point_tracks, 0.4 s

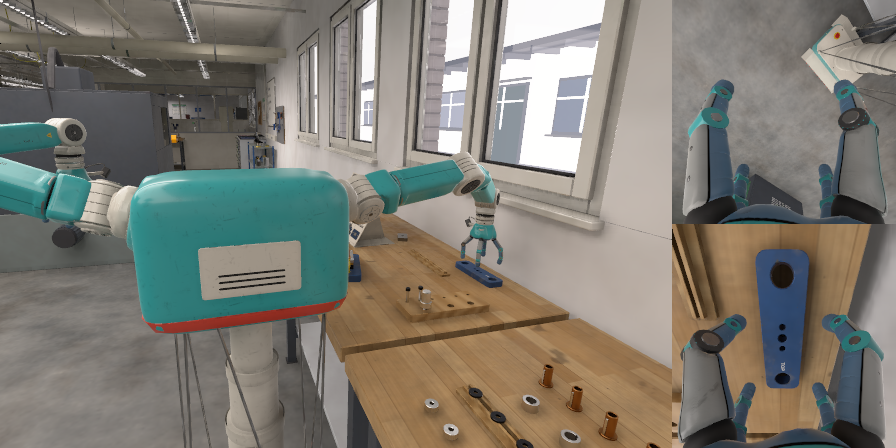R 504 119 1351, -1 97 25, 88 12 -46, 105, tips 0 -59 123, 60 0 124, 0 60 123, -60 0 123. L -668 -19 1008, -1 97 26, 96 -7 29, 126, tips 0 73 123, 73 0 123, 0 -73 123, -73 0 123. Base. Camera 529, 1 -97 -26
0: (483.2, 223.9, 1.321)
1: (461.2, 254.4, 1.380)
2: (499.0, 260.3, 1.322)
3: (0.000, -0.059, 0.123)
4: (0.060, 0.000, 0.124)
5: (0.000, 0.060, 0.123)
6: (-0.060, 0.000, 0.123)
10: (70.3, 169.5, 0.977)
11: (109.4, 214.1, 1.029)
12: (45.0, 217.5, 0.987)
13: (0.000, 0.073, 0.123)
14: (0.073, 0.000, 0.123)
15: (0.000, -0.073, 0.123)
16: (-0.073, 0.000, 0.123)
base: (0.000, 0.000, 0.000)

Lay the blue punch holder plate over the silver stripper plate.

0: (481.5, 231.2, 1.329)
1: (459.5, 260.8, 1.390)
2: (497.0, 267.3, 1.332)
4: (0.060, 0.000, 0.123)
6: (-0.060, 0.000, 0.124)
10: (70.3, 169.5, 0.977)
11: (109.4, 214.1, 1.029)
12: (44.9, 217.5, 0.987)
